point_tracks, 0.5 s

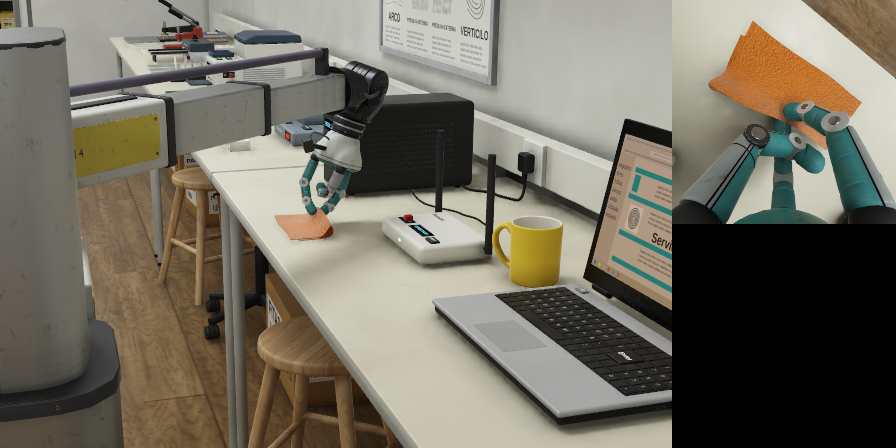R -33 -26 1832, -34 93 16, -29 -27 92, 14, tips 0 28 102, 9 3 146, -7 3 146. Camera 510, 0 -96 -27
0: (339.2, 148.0, 1.812)
1: (319.9, 211.1, 1.816)
2: (314.8, 206.4, 1.848)
3: (0.000, 0.028, 0.102)
4: (0.009, 0.003, 0.146)
5: (-0.007, 0.003, 0.146)

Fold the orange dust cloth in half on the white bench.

0: (342.8, 147.1, 1.814)
1: (320.7, 208.6, 1.823)
2: (317.9, 206.0, 1.841)
3: (0.000, 0.028, 0.100)
4: (0.004, 0.002, 0.144)
5: (-0.004, 0.002, 0.144)
